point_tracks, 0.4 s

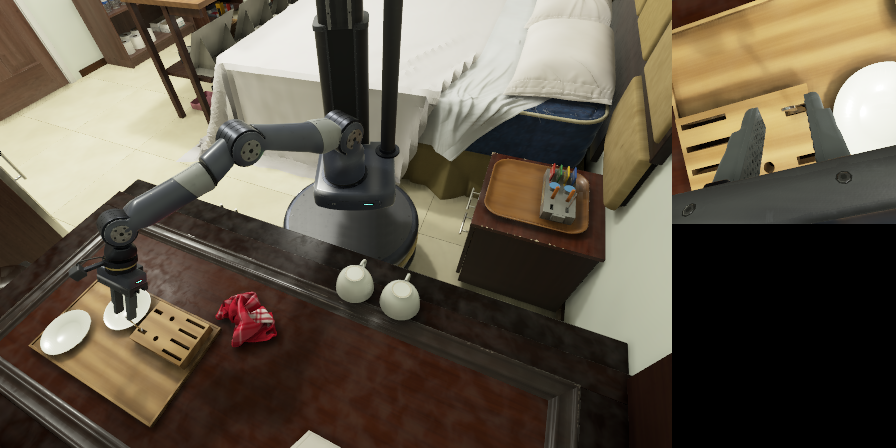R -514 212 857, -15 92 37, -90 -28 34, 34. Base. Camera 996, -8 -65 -75
0: (120.3, 267.3, 0.813)
1: (131.9, 314.3, 0.848)
2: (116.5, 306.1, 0.866)
base: (0.000, 0.000, 0.000)

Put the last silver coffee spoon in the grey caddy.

0: (128.5, 278.4, 0.844)
1: (139.3, 323.3, 0.879)
2: (124.3, 315.2, 0.898)
